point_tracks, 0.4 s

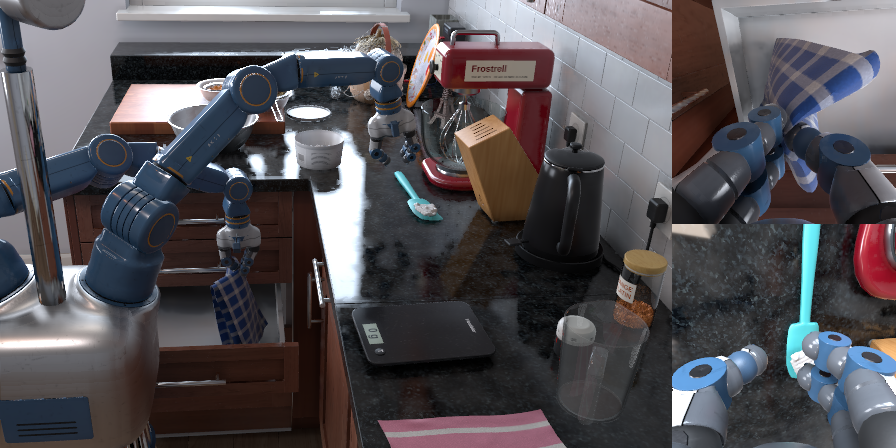R 139 -162 1777, 17 83 54, 97 -23 5, 25, tips 0 -25 116, 16 23 117, -15 22 117. L -240 104 1911, 0 90 44, -99 5 -10, 0, tips 0 12 116, 17 -7 119, -16 -7 119. Camera 1664, 3 -90 -44
0: (388.0, 106.9, 1.712)
1: (385.4, 155.6, 1.775)
2: (403.8, 151.4, 1.778)
3: (0.000, -0.025, 0.116)
4: (0.016, 0.023, 0.117)
5: (-0.015, 0.022, 0.117)
10: (237.0, 221.4, 1.859)
11: (235.6, 264.6, 1.910)
12: (243.6, 264.1, 1.912)
13: (0.000, 0.012, 0.116)
14: (0.017, -0.007, 0.119)
15: (-0.016, -0.007, 0.119)

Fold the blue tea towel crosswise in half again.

0: (388.0, 106.9, 1.712)
1: (385.2, 155.7, 1.776)
2: (403.8, 151.4, 1.778)
5: (-0.015, 0.023, 0.118)
10: (240.2, 220.1, 1.858)
11: (238.9, 263.2, 1.910)
12: (246.9, 262.8, 1.912)
13: (0.000, 0.002, 0.111)
14: (0.015, -0.002, 0.117)
15: (-0.015, -0.002, 0.116)
